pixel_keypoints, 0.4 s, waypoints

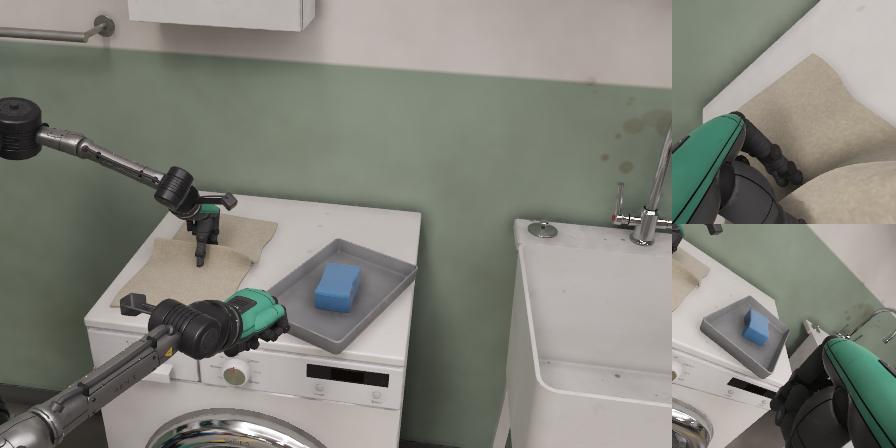R -115 171 987, 14 66 73, 42 -71 56, 0, tips 21 44 80, 18 45 124, 6 44 74, -10 40 66, -23 39 60. L -271 50 1469, -2 86 51, -20 49 -85, 38, tips 14 5 125, 23 -45 124, 6 -52 125, -10 -40 66, -21 -39 60. Camera 788, 3 -87 -49

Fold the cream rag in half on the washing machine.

R400602502417683501424667501t500501500i500502500m500500500r500500500l500500501 L369463501370541511375531492t501471501i496510495m499513493r500500497l500500497
